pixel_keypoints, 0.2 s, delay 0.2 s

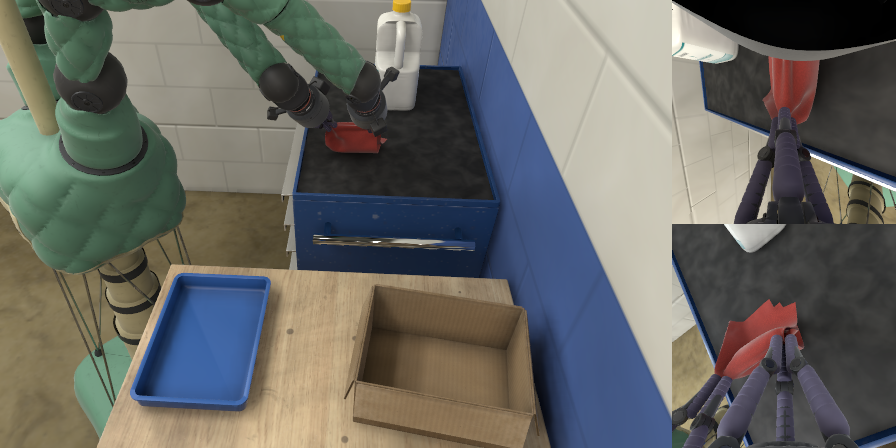R 87 -234 1205, 16 15 97, 99 3 -17, 5. L -15 -238 1208, 39 16 91, 42 84 -33, 5. Camera 1677, 0 -74 -67

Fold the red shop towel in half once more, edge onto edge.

R528390484531400486538400487 L468388486493403490490392486
